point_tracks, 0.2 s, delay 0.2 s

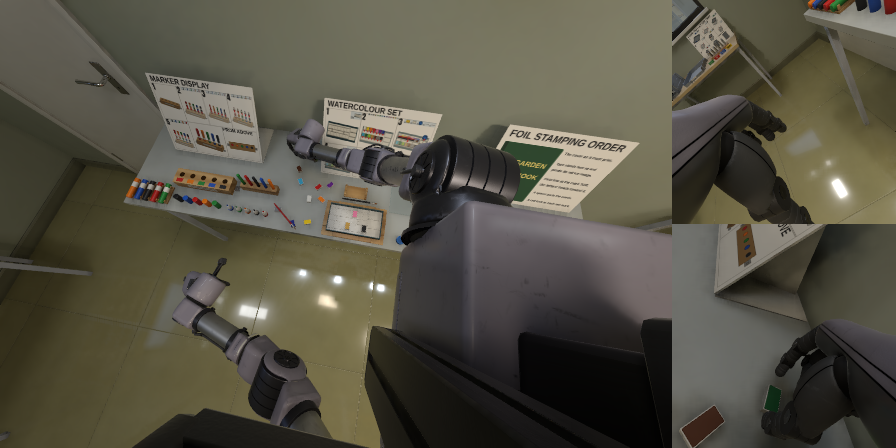R -170 -323 1006, 0 32 95, -72 -66 22, 25, tips 15 18 124, 23 74 125, 5 44 74, -11 40 66, -27 38 59. L -449 204 805, 0 31 95, 98 18 -6, 96, tips 15 12 123, 26 -105 124, 5 -106 125, -16 -106 122, -40 -102 103. Base. Camera 887, 0 -31 -95
0: (292.4, 132.2, 0.892)
1: (300.6, 154.0, 1.001)
2: (293.8, 148.1, 1.011)
3: (0.015, 0.018, 0.124)
4: (0.023, 0.074, 0.125)
5: (0.005, 0.044, 0.074)
6: (-0.011, 0.040, 0.066)
7: (-0.027, 0.038, 0.059)
10: (189.4, 276.9, 0.691)
11: (225.4, 282.9, 0.801)
12: (194.7, 276.6, 0.808)
13: (0.015, 0.012, 0.123)
14: (0.026, -0.105, 0.124)
15: (0.005, -0.106, 0.125)
16: (-0.016, -0.106, 0.122)
17: (-0.040, -0.102, 0.103)
base: (0.000, 0.000, 0.000)

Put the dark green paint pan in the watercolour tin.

0: (293.2, 135.5, 0.909)
1: (301.2, 156.4, 1.018)
2: (294.6, 150.6, 1.028)
3: (0.015, 0.019, 0.124)
6: (-0.011, 0.040, 0.065)
7: (-0.027, 0.038, 0.058)
10: (189.2, 277.0, 0.690)
11: (225.2, 283.0, 0.801)
12: (194.6, 276.7, 0.808)
